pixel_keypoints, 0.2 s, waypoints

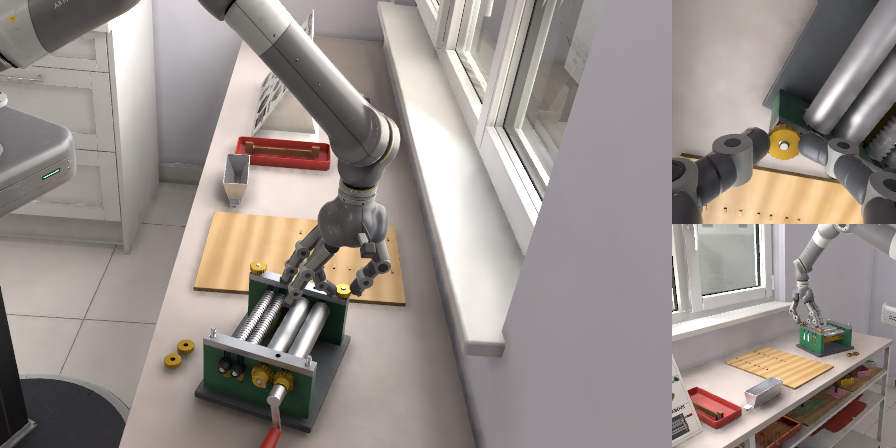R 14 104 1157, -11 83 54, -98 0 -20, 21, tips 0 -23 175, 30 95 176, 0 21 177, -30 95 176. Base. Camera 858, 10 -83 -54

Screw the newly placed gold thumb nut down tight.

R515501500515589498499587503t500521491i500500500m500467484r500500500 B500500500
